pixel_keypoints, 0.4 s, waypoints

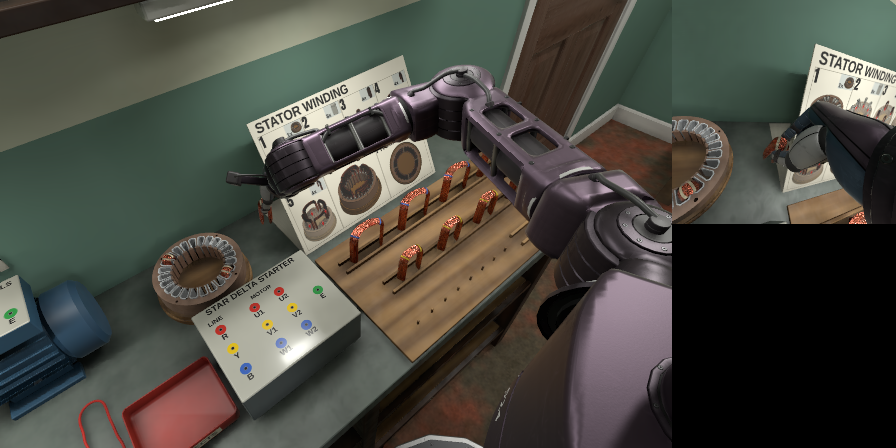R -133 -36 728, -30 66 69, -8 -73 67, 0, tips 13 30 104, 14 45 105, 6 37 58, -8 34 51, -18 34 47. Base. Camera 674, -4 -67 -74

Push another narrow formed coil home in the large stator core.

R400409505392485509395474509t500504499i500497500m500500501r500500500l500500500 B500500500
